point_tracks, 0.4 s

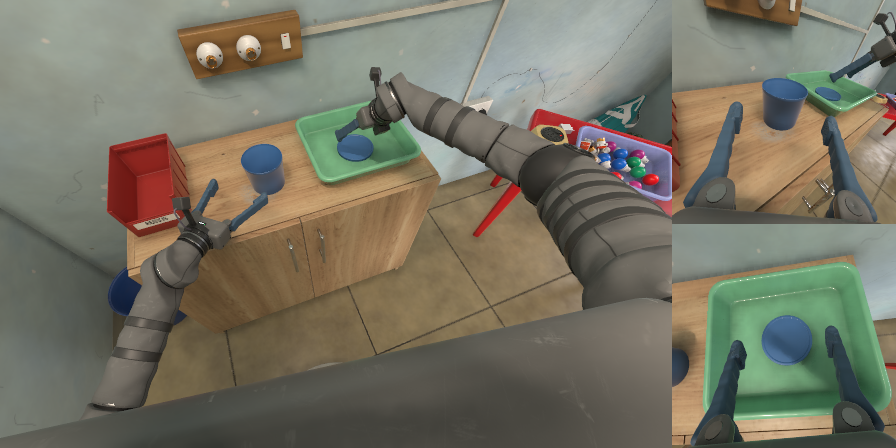R 73 -279 876, -23 -5 97, 92 -33 21, 124. L -243 -78 743, 30 -67 67, 95 26 -17, 124. Camera 1413, 0 -54 -84
0: (374.5, 115.8, 0.760)
1: (337.2, 134.8, 0.861)
2: (381.5, 121.7, 0.891)
10: (209.2, 224.1, 0.662)
11: (263.8, 198.7, 0.731)
12: (212.0, 184.6, 0.755)

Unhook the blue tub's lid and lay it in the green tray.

0: (381.9, 104.3, 0.705)
1: (341.1, 126.2, 0.806)
2: (388.1, 112.6, 0.836)
10: (209.3, 224.1, 0.662)
11: (263.9, 198.7, 0.731)
12: (211.9, 184.7, 0.755)
